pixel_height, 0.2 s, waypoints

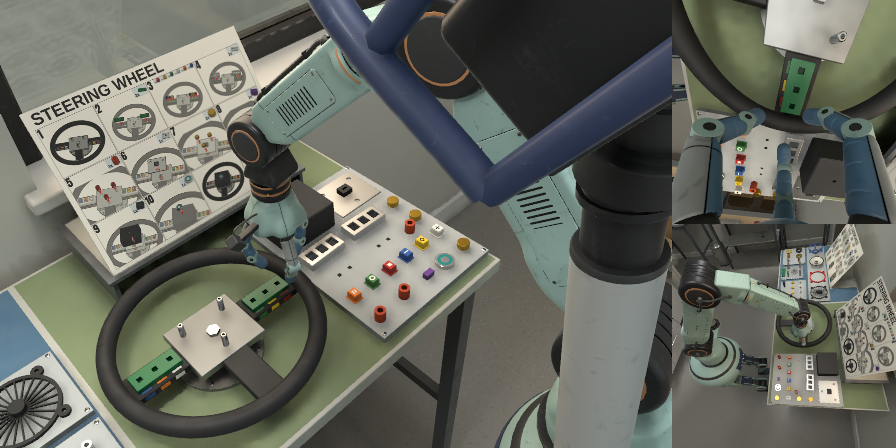R -122 720 696, 0 100 -1, -43 0 90, 49, tips 0 -33 146, 28 17 146, -28 16 146. Base. Camera 823, -3 68 74, 100 5 0

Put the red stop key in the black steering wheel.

R293257103501516499501t500499500i500500501m499500500 B500500500
